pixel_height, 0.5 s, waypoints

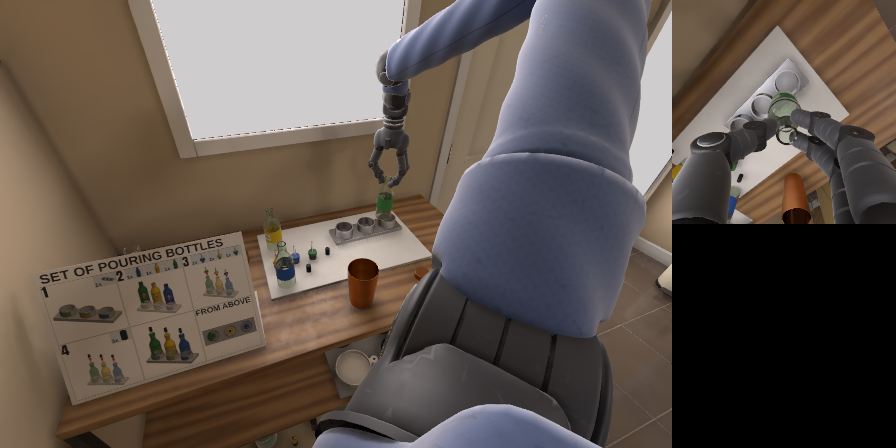R 173 470 890, 0 100 -2, 89 -1 -45, 13, tips 0 -18 176, 15 17 178, -15 18 178. Base. Head -57 36. Camera 704, 0 59 80, 100 0 0

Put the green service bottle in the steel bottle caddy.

R392178219501496499487t500509497i500494498m500492497 B500500500 E501500
